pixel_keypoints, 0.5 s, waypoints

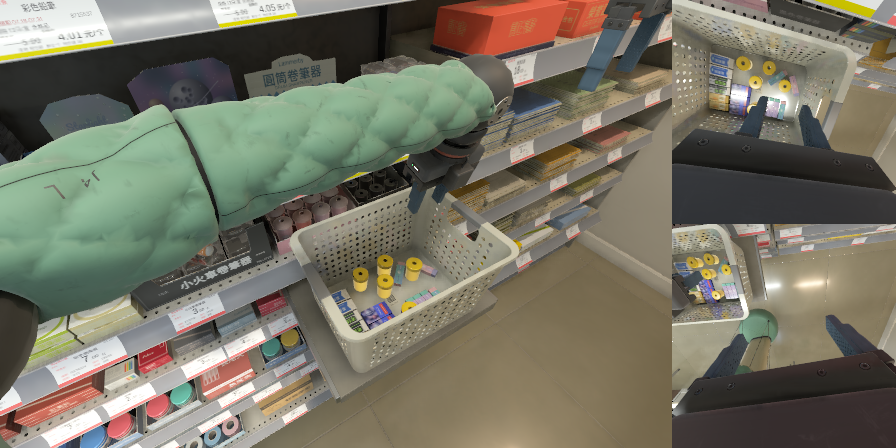R 398 -222 435, 5 73 68, 81 -42 39, 110. L 163 -42 544, -3 57 82, 89 -36 29, 45. Camera 1533, -5 -73 -69

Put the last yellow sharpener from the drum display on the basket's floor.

R828123501749287501789257501 L621330392608419412578436406
